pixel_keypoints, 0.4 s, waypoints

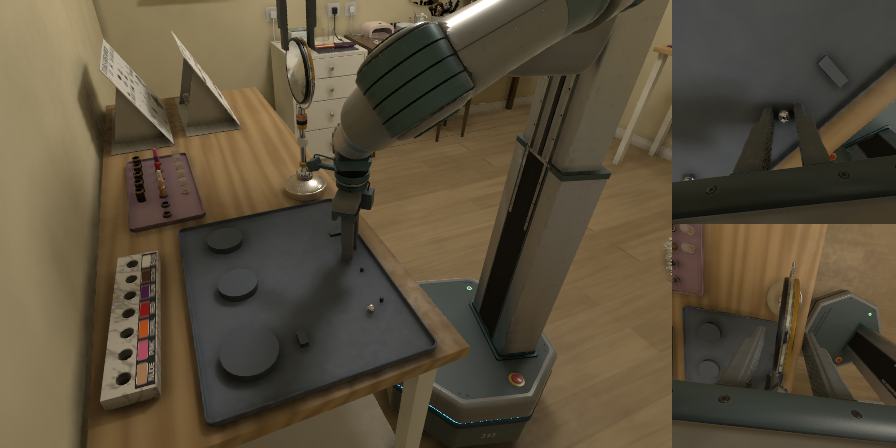R -86 -411 962, -1 81 58, 92 -23 33, 50. L 30 57 944, -1 81 58, 27 -56 78, 26. Base. Camera 614, 0 -81 -58

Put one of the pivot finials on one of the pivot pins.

R459143500 L514469500513532489511541511
